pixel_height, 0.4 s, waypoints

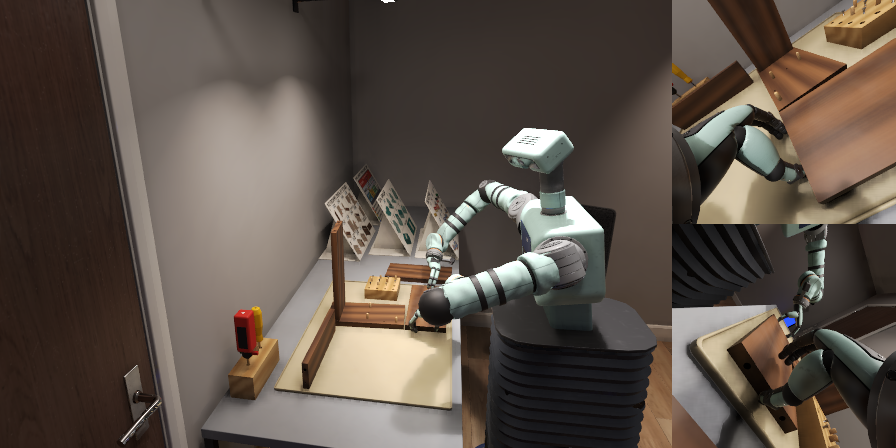R 325 790 1657, -33 86 -39, -8 -43 -90, 50, tips 13 6 104, 18 68 105, 4 68 105. L 257 802 1373, 5 97 25, 99 -2 -14, 50, tips 11 -9 104, 17 -71 105, 5 -71 105. Base. Camera 821, -1 31 95, 100 4 0

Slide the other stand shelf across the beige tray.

R429293031499500500486t501512500i500501500m500500500 L425338017500499499501t503501500i502500500m499499501 B500500500
